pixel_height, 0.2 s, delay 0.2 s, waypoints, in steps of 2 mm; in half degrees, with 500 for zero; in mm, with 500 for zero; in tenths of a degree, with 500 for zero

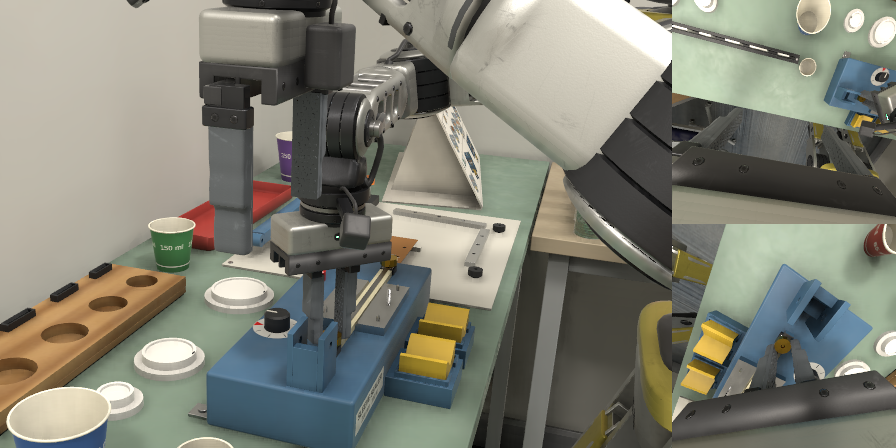R 7 355 722, 0 100 0, -89 0 -45, 21. L -33 149 477, 0 100 0, 31 0 95, 110. Base. Camera 1261, 1 32 95, 100 -4 0

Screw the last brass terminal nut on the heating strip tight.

R330326453500556500498 L273201556 B500500500
